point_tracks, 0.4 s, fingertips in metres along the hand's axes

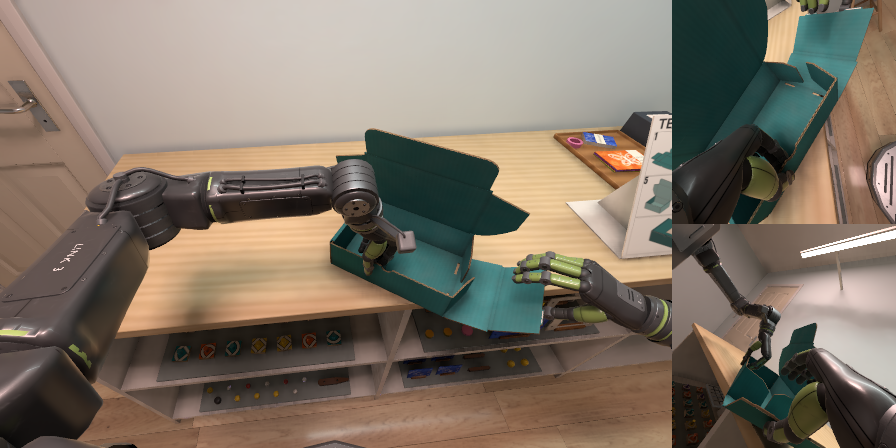R 328 118 501, -68 14 72, -53 -77 -35, 68, tips 15 4 124, 21 87 125, 4 87 125, -13 88 122, -27 88 109. L 72 88 588, -22 78 58, -78 22 -59, 0, tips 16 -39 123, 20 -55 125, 4 -50 124, -12 -46 120, -28 -51 109. Base. Head 12 46. Camera 1384, 0 -70 -72
0: (627.2, 295.1, 0.415)
1: (536.1, 310.0, 0.516)
2: (520.6, 274.0, 0.485)
3 thumb: (0.015, 0.004, 0.124)
4 index: (0.021, 0.087, 0.125)
5 middle: (0.004, 0.087, 0.125)
6 ring: (-0.013, 0.088, 0.122)
7 little: (-0.027, 0.088, 0.109)
10: (391.2, 219.7, 0.518)
11: (367.5, 268.8, 0.582)
12: (374.6, 265.7, 0.594)
13 thumb: (0.016, -0.039, 0.123)
14 index: (0.020, -0.055, 0.125)
15 middle: (0.004, -0.050, 0.124)
16 ring: (-0.012, -0.046, 0.120)
17 little: (-0.028, -0.051, 0.109)
base: (0.000, 0.000, 0.000)
head: (0.201, 0.801)

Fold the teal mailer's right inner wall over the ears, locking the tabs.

0: (619.1, 273.3, 0.402)
1: (533.6, 297.3, 0.503)
2: (512.6, 265.8, 0.483)
3 thumb: (0.016, 0.006, 0.125)
4 index: (0.021, 0.088, 0.125)
5 middle: (0.004, 0.088, 0.125)
6 ring: (-0.013, 0.089, 0.122)
7 little: (-0.027, 0.090, 0.108)
10: (391.1, 220.6, 0.520)
11: (367.4, 269.6, 0.584)
12: (374.5, 266.7, 0.595)
13 thumb: (0.006, -0.065, 0.110)
14 index: (0.020, -0.037, 0.117)
15 middle: (0.004, -0.048, 0.123)
16 ring: (-0.012, -0.045, 0.120)
head: (0.200, 0.800)
